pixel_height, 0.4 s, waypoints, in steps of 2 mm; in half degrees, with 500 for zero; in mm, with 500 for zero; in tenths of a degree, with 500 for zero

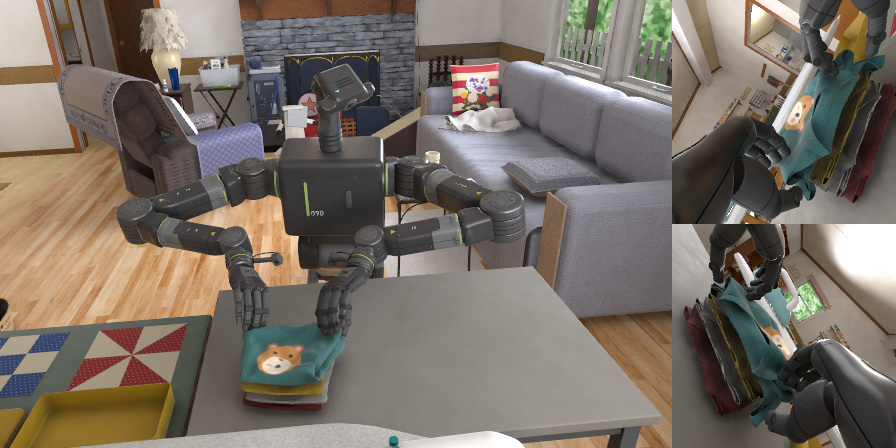R -207 671 920, -5 79 -61, 52 -50 -69, 38, tips 15 20 124, 21 73 125, 4 74 126, -13 74 121, -28 76 109. L -27 662 891, -5 79 -61, 63 50 59, 38, tips 15 -21 125, 21 -74 125, 4 -73 125, -13 -74 122, -28 -76 110. Base. Camera 1547, -2 42 91, 100 4 0

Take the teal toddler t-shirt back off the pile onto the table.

R252327437500500500488t500506500i500495500m500493500r500495500l500496500 L335329442500499501489t500494500i500504500m500505500r500505500l500503500 B500500500
